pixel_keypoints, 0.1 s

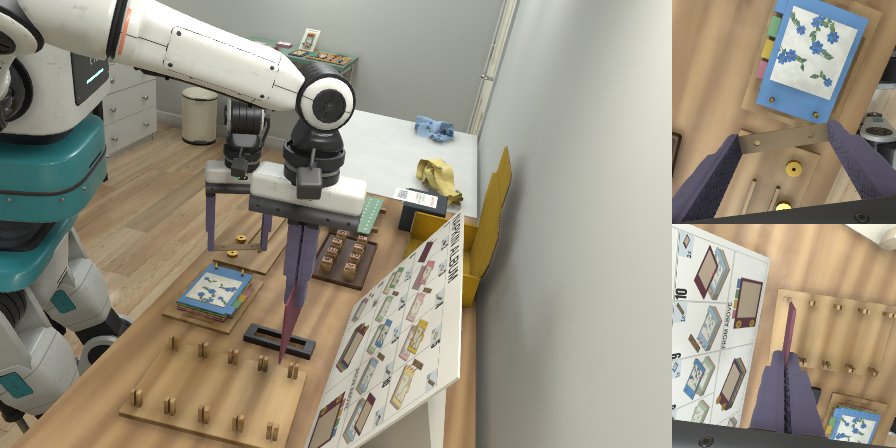R -52 91 662, -14 87 47, -98 -20 8, 2. L -195 38 1013, -14 88 45, -96 -1 -27, 92. Base. Camera 620, 14 -87 -47

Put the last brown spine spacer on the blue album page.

R472464490467590491454587490 L401451480369529490422541468 B500500500
